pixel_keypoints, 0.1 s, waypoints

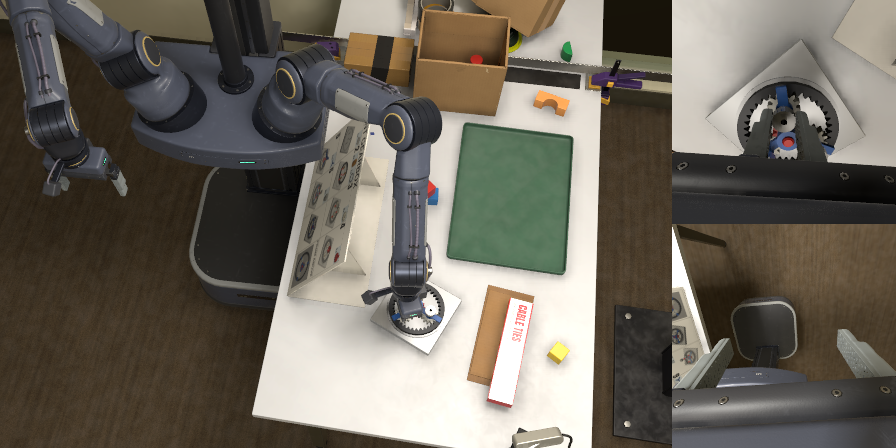R -485 -75 1570, 4 44 90, -99 -10 9, 110. L 157 196 1821, 4 45 89, -24 -87 44, 23. Base. Camera 1792, -4 -44 -90

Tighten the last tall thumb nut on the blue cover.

R238395500290446500227437500 L569594500568618497566630503 B500500500
